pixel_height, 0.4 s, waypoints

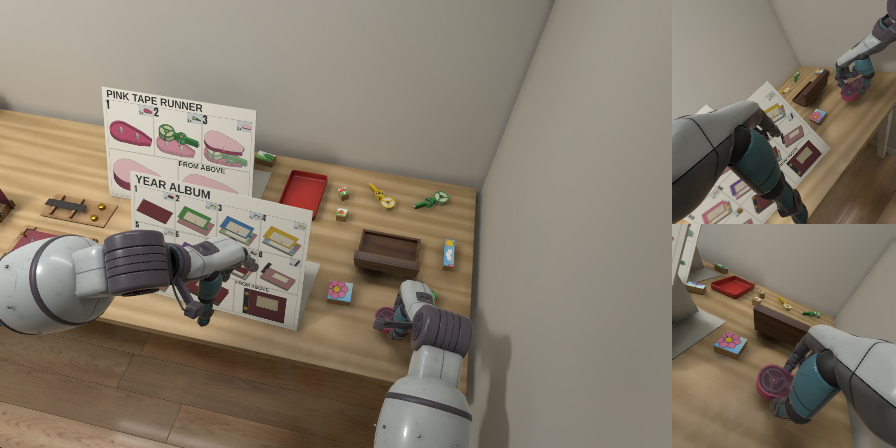R 147 941 461, -20 98 5, 23 0 97, 28, tips 22 25 153, 22 89 154, 8 56 78. L -192 780 443, 0 100 0, -56 0 -83, 83, tips 21 14 152, 22 -125 154, 8 -54 93. Base. Camera 1007, 1 79 61, 100 -1 0

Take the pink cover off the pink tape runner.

R394318064499505500485t501513498i502487498m500500500 L229289227500500500501t500500500i500496498m500500500
